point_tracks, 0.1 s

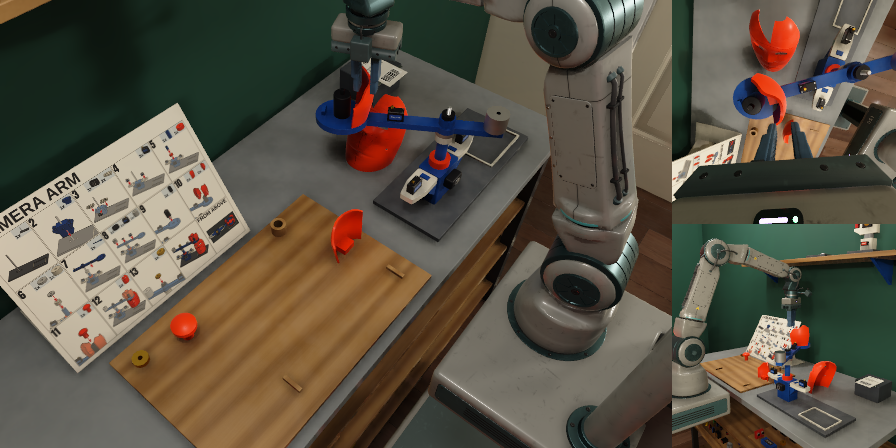R 53 -251 1016, 2 63 78, 95 23 -21, 20. Base. Camera 946, 0 -63 -78
0: (366.2, 23.1, 0.923)
1: (354.1, 81.6, 1.020)
2: (375.5, 85.4, 1.012)
base: (0.000, 0.000, 0.000)

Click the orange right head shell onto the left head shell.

0: (355.5, 51.2, 0.907)
1: (342.9, 107.1, 1.005)
2: (366.1, 113.0, 0.994)
